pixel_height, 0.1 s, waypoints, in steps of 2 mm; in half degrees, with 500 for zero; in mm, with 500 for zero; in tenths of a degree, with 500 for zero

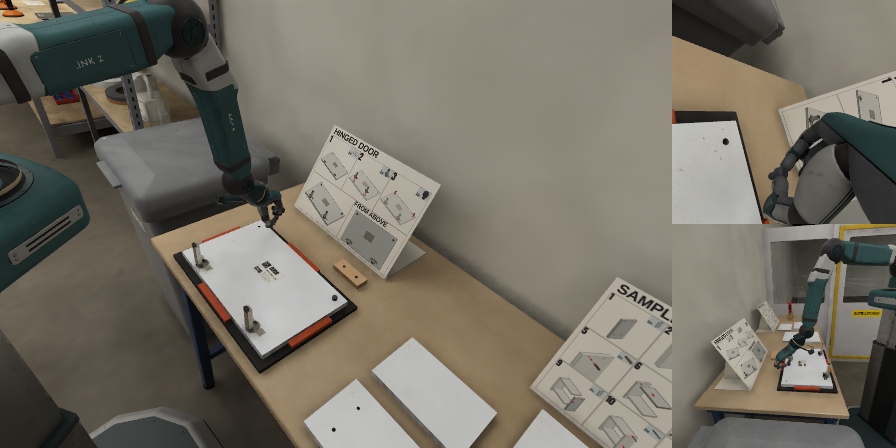R -106 693 867, 27 96 -5, 32 -4 95, 3, tips 18 33 106, 18 58 107, 6 45 64. Base. Camera 1562, 6 62 79, 100 -10 0

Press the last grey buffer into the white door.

R262216434500498501498t500501499i501498499m500500500 B500500500
